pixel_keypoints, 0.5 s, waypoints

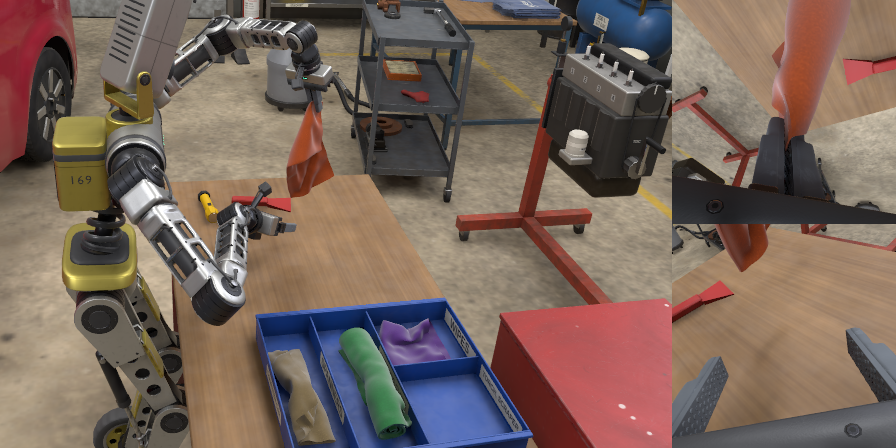R -157 -6 1973, 37 2 93, 89 28 -36, 96. L -50 -302 2004, 15 68 72, -87 -25 42, 3. Base. Camera 1130, 7 -87 -49

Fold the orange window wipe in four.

R409491508415482508454504504 L466272501479321504483324505 B500500500
